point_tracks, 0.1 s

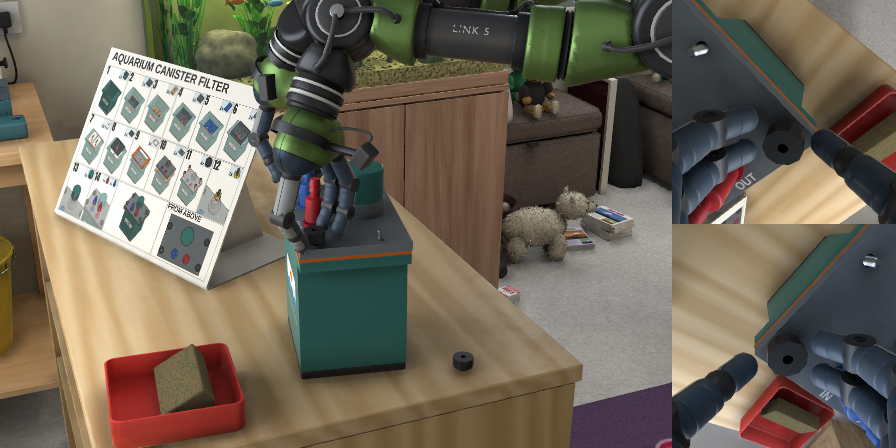R -56 -68 1296, 8 96 29, 83 10 -55, 33, tips 0 -26 145, 12 25 146, -12 24 146. L -23 7 1138, 6 85 52, -64 44 -64, 33, tips 0 26 145, 12 -25 146, -12 -25 146. Base. Camera 672, -2 -92 -40
0: (283.7, 78.8, 1.262)
1: (275.8, 169.6, 1.311)
2: (308.9, 172.4, 1.282)
3: (0.000, -0.026, 0.145)
4: (0.012, 0.025, 0.146)
5: (-0.012, 0.024, 0.146)
10: (307.3, 134.5, 1.075)
11: (299.7, 239.4, 1.121)
12: (330.2, 218.7, 1.155)
13: (0.000, 0.026, 0.145)
14: (0.012, -0.025, 0.146)
15: (-0.012, -0.025, 0.146)
base: (0.000, 0.000, 0.000)

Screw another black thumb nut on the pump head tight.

0: (279.5, 82.5, 1.258)
1: (272.0, 175.3, 1.300)
2: (312.7, 171.0, 1.296)
3: (0.000, -0.026, 0.146)
4: (0.012, 0.025, 0.147)
10: (312.7, 134.1, 1.076)
11: (307.8, 240.8, 1.118)
12: (323.0, 216.8, 1.161)
14: (0.012, -0.026, 0.146)
15: (-0.012, -0.026, 0.146)
